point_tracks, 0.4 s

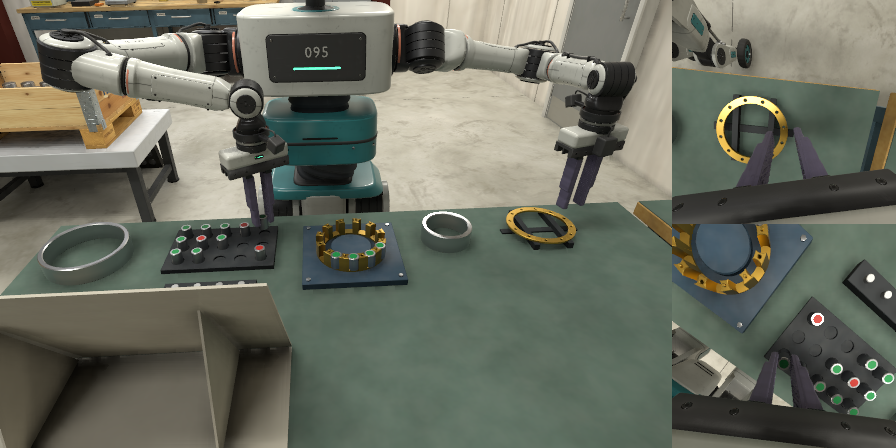R -159 -14 930, 2 84 55, -84 31 -45, 21. L 514 -52 936, 1 84 55, 95 -18 25, 34. Base. Camera 1405, -2 -84 -55
0: (254.9, 166.4, 0.865)
1: (270.2, 213.9, 0.940)
2: (253.0, 219.6, 0.921)
10: (587.1, 148.0, 0.870)
11: (580.4, 197.3, 0.942)
12: (560.1, 201.4, 0.929)
base: (0.000, 0.000, 0.000)

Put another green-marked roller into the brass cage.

0: (268.4, 151.4, 0.817)
1: (278.8, 204.1, 0.887)
2: (270.1, 206.9, 0.878)
10: (587.1, 148.0, 0.871)
11: (580.4, 197.3, 0.943)
12: (560.1, 201.3, 0.929)
